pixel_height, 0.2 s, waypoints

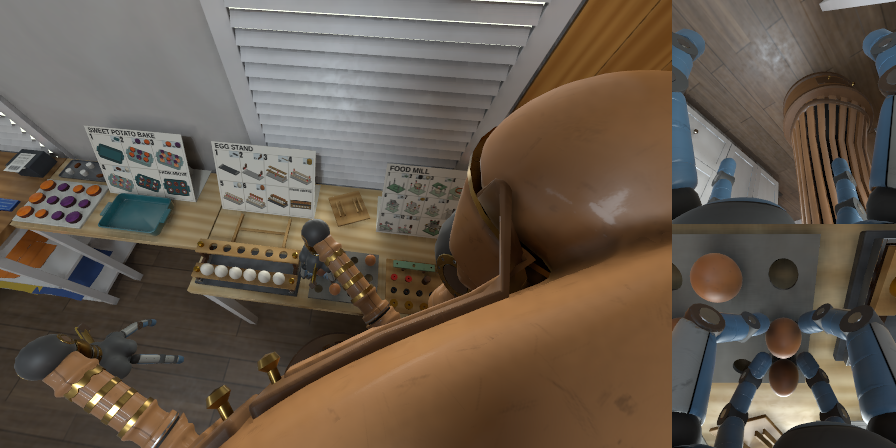R -56 937 352, 0 100 0, -61 0 79, 50, tips 0 -35 179, 35 -1 179, 0 35 179, -35 0 179. L -570 860 33, 0 100 0, -7 0 100, 195, tips 0 110 179, 110 0 179, 0 -110 179, -110 0 179. Base. Camera 991, 0 86 50, 100 0 0

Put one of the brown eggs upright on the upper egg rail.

R320268046500500500501t500501500i500500500m500500500r500500500 L139362131 B500500500
